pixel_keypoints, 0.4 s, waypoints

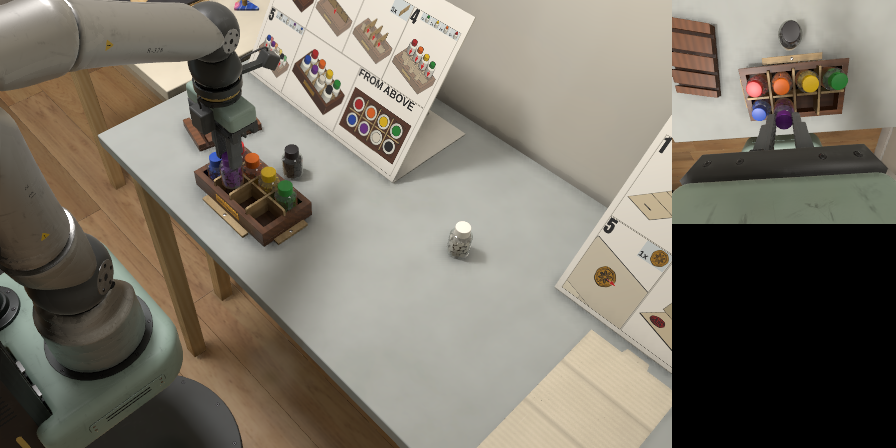R -169 -109 1033, -1 64 77, 68 57 -47, 23. Base. Camera 1624, 1 -64 -76

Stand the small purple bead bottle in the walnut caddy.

R385324518391405511398415521 B500500500
